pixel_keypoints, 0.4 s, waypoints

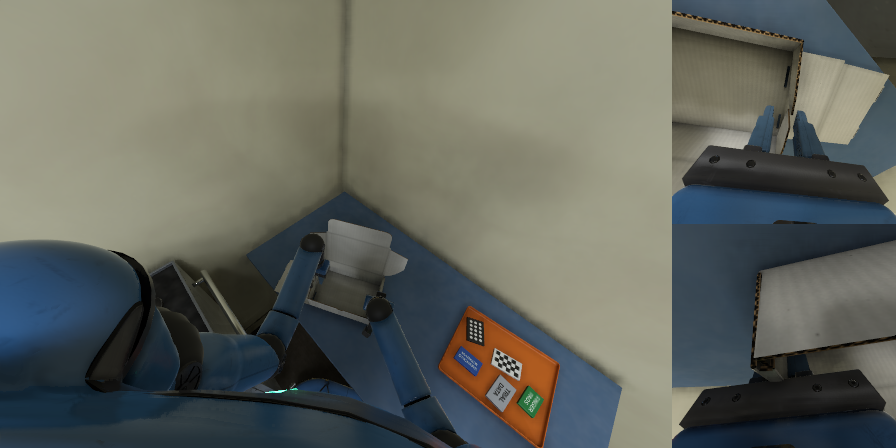R 158 297 887, 15 21 97, -95 -25 20, 14. L -74 209 902, 0 64 77, -95 -25 21, 30. Base. Camera 894, 0 -64 -77

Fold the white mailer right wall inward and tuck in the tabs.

R540625516543620515537617513 L462542500462566498471569500 B500500500
